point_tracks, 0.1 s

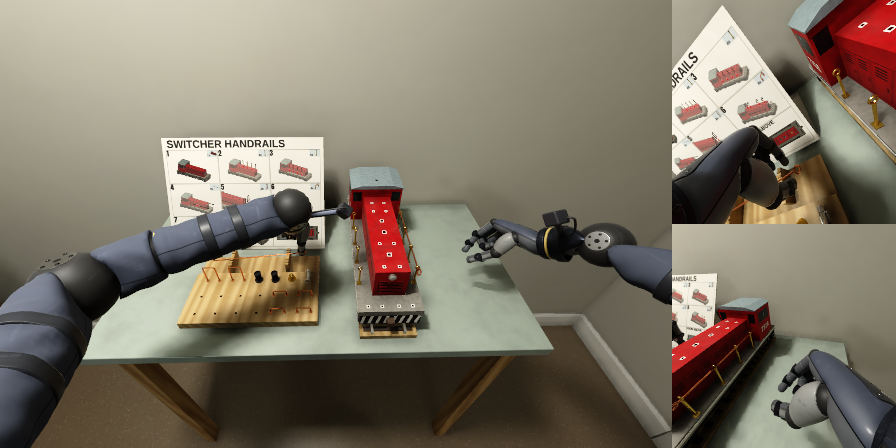R 300 64 632, -64 56 52, -2 -70 72, 4, tips 15 32 125, 16 60 125, 6 43 74, -10 40 66, -21 39 59. L -88 54 704, -4 76 65, 16 64 -75, 9, tips 15 -29 124, 16 -64 125, 6 -44 74, -10 -40 66, -21 -39 60. Base. Camera 1375, 0 -76 -65
0: (522.3, 221.3, 0.569)
1: (471.3, 255.9, 0.623)
2: (467.3, 247.5, 0.641)
3: (0.015, 0.032, 0.125)
4: (0.016, 0.060, 0.125)
5: (0.006, 0.043, 0.074)
6: (-0.010, 0.040, 0.066)
7: (-0.021, 0.039, 0.059)
10: (297.3, 206.3, 0.626)
11: (300.2, 249.0, 0.693)
12: (299.4, 240.8, 0.715)
13: (0.015, -0.029, 0.124)
14: (0.016, -0.064, 0.125)
15: (0.006, -0.044, 0.074)
16: (-0.010, -0.040, 0.066)
17: (-0.021, -0.039, 0.060)
base: (0.000, 0.000, 0.000)

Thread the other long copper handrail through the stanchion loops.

0: (522.2, 221.3, 0.570)
1: (471.3, 255.9, 0.624)
2: (467.3, 247.5, 0.641)
3: (0.015, 0.032, 0.124)
4: (0.015, 0.060, 0.125)
5: (0.006, 0.044, 0.074)
6: (-0.010, 0.040, 0.067)
10: (296.9, 206.0, 0.627)
11: (299.8, 248.7, 0.694)
12: (299.0, 240.4, 0.716)
14: (0.015, -0.064, 0.125)
17: (-0.022, -0.040, 0.059)
